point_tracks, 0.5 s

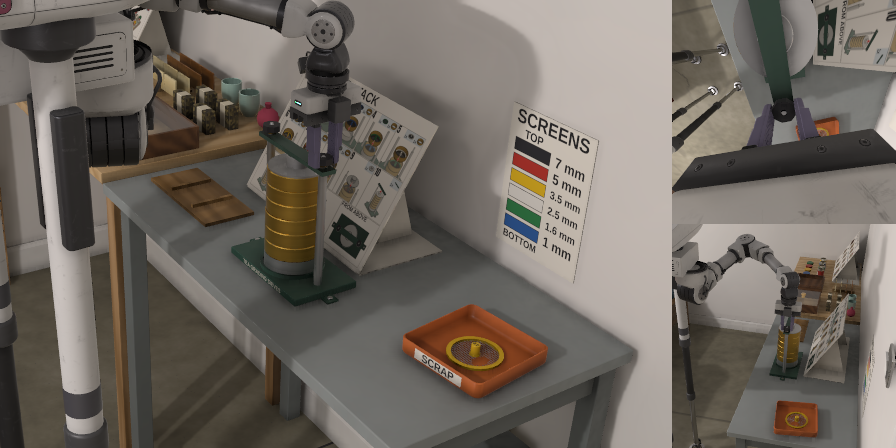R -20 -110 1745, -5 89 46, 78 -25 57, 29. Base. Camera 959, 5 -89 -46
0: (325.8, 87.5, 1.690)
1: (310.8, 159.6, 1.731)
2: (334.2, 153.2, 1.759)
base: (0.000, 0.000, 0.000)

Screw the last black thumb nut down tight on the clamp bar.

0: (325.3, 87.5, 1.690)
1: (311.6, 154.1, 1.752)
2: (332.7, 159.0, 1.738)
